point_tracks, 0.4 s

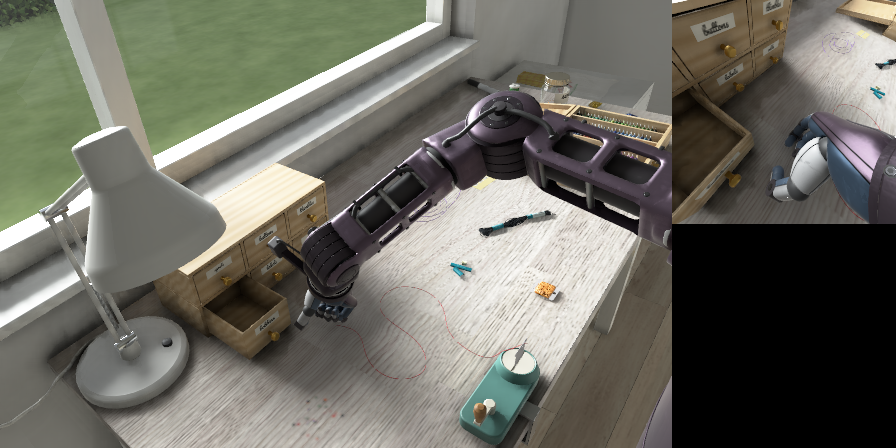R -41 153 823, -42 80 43, 49 -20 85, 18, tips 14 18 91, 14 61 92, 5 36 62, -8 33 56, -18 33 50. Camera 641, -8 -80 -59
0: (341.5, 261.9, 0.772)
1: (302.5, 324.9, 0.807)
2: (315.2, 316.4, 0.839)
3: (0.014, 0.018, 0.091)
4: (0.014, 0.061, 0.092)
5: (0.005, 0.036, 0.062)
6: (-0.008, 0.033, 0.056)
7: (-0.018, 0.033, 0.050)

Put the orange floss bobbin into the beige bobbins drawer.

0: (340.7, 254.1, 0.763)
1: (301.3, 318.1, 0.799)
2: (314.2, 309.7, 0.831)
4: (0.014, 0.060, 0.092)
6: (-0.008, 0.034, 0.056)
7: (-0.018, 0.033, 0.051)
